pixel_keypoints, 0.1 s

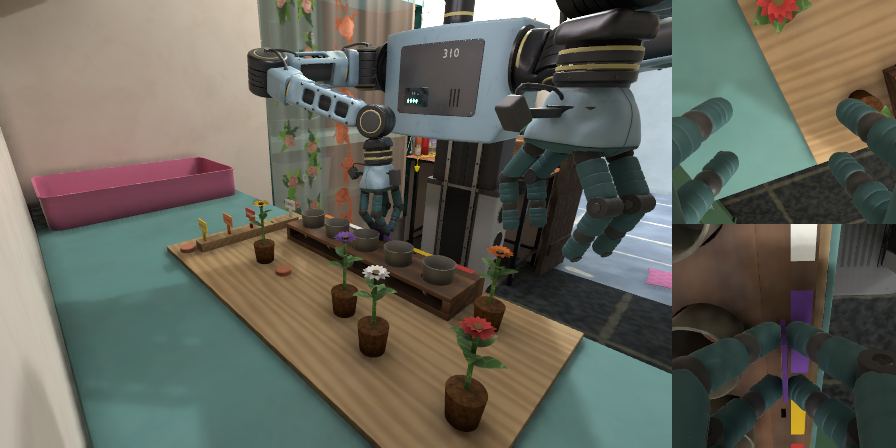R 102 2 764, 9 96 26, 75 -24 62, 0, tips 19 -8 131, 19 8 131, -19 8 131, -19 -8 131. L 220 5 348, -1 93 36, -29 -34 89, 58, tips 19 37 131, 19 -37 131, -19 -37 131, -19 36 131. Base. Camera 368, 0 -93 -36

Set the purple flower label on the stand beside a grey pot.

R543418501541500498550496504t500495500i500505500m500504500r500494500 L748319500685487505755530494t500500500i500500500m500500500r500500500 B500500500
